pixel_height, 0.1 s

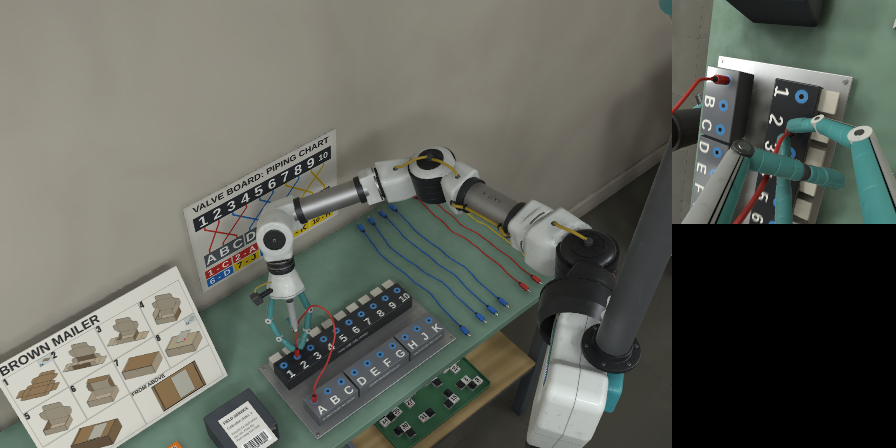R -115 1474 964, 12 92 -38, -28 39 88, 36, tips 0 53 154, 9 5 200, -9 5 200. Base. Camera 1565, -1 74 67, 100 2 0

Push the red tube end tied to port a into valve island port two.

R296346091500500500484t500500500i496497500m504499500 B500500500
